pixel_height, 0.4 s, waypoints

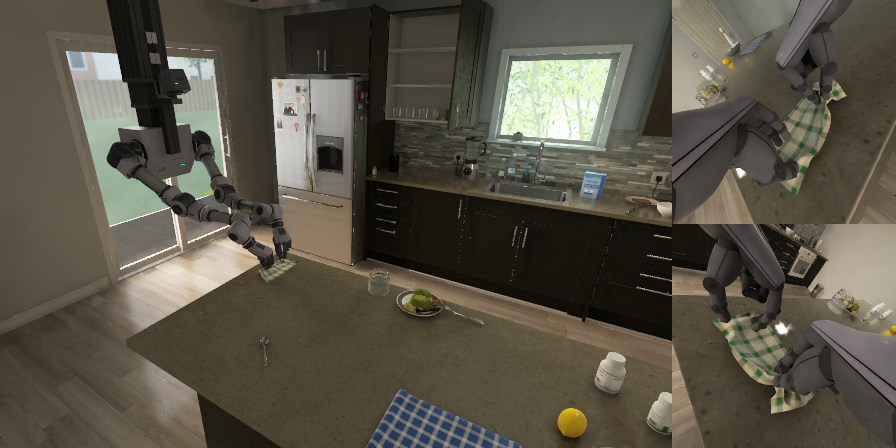R -325 813 1502, 3 99 11, 100 -3 1, 0, tips 15 39 125, 21 52 126, 5 50 125, -12 43 56, -28 40 51. L -278 808 1600, -3 100 -4, -50 2 87, 32, tips 15 -23 124, 23 -71 125, 5 -70 125, -11 -41 66, -27 -37 60. Base. Camera 852, 0 37 93, 100 0 0

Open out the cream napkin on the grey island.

R265264044503500498500t504534483i499482492m500486491r500500500l500499501 L279254047500500501501t500500500i500499499r500500500l500500500 B500500500
